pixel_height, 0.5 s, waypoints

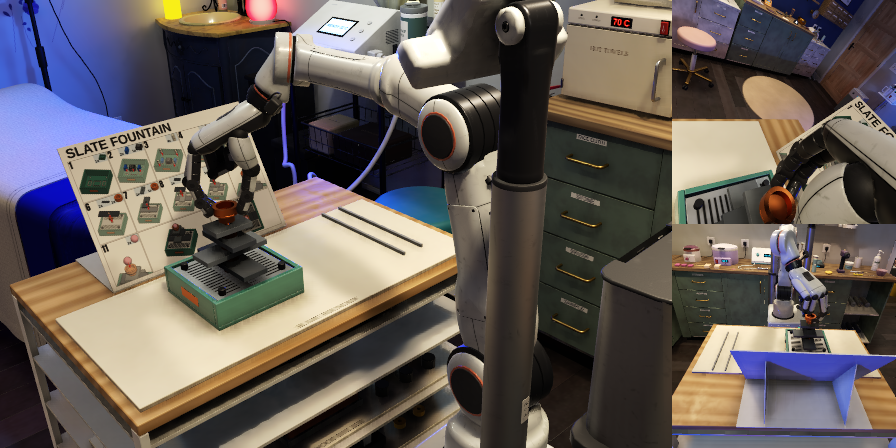R -230 547 1236, -3 100 -7, -99 -2 11, 36, tips 21 35 176, 34 93 178, 9 92 177, -14 61 79, -31 59 72. Base. Camera 740, -2 43 90, 100 5 0

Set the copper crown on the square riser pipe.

R224206189502568500486t501519496i499490497m500491497r500500500l502499502 B500500499
